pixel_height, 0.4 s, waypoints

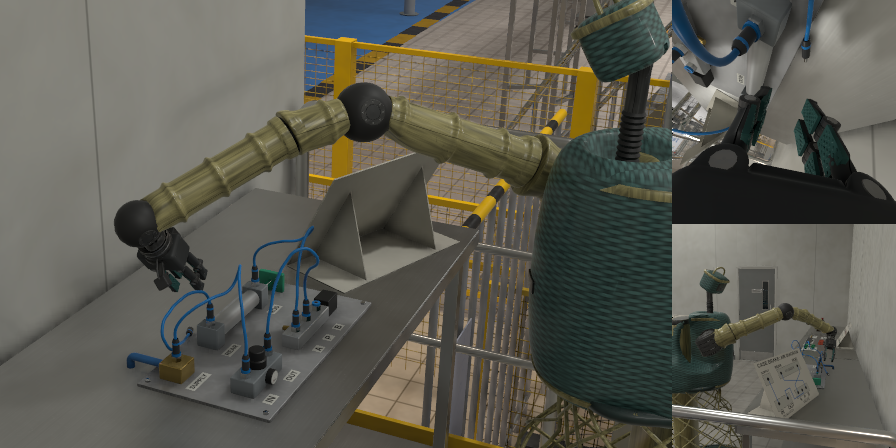R -277 905 1807, 28 76 58, -95 13 29, 42. Base. Camera 1036, 1 40 92, 100 -3 0

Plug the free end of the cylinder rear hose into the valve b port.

R186293094507526512504 B500500500
